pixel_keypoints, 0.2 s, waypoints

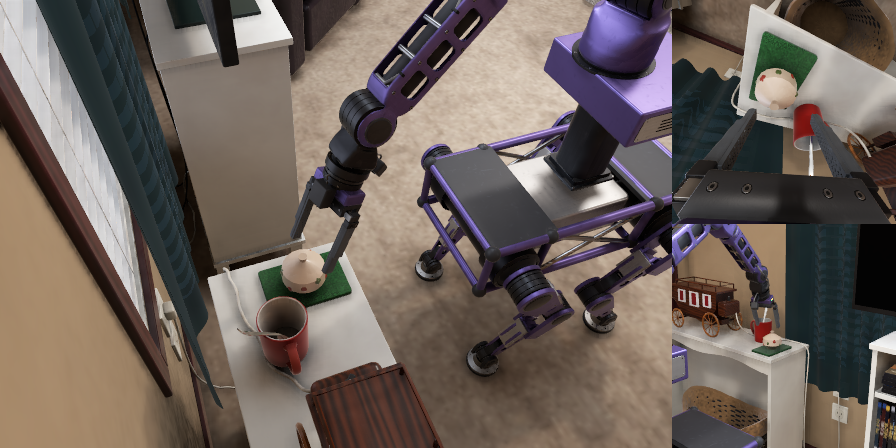R -39 40 894, -35 78 52, 60 61 -51, 80. Camera 825, 0 -64 -76

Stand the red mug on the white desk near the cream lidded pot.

R496463479449531467491585470
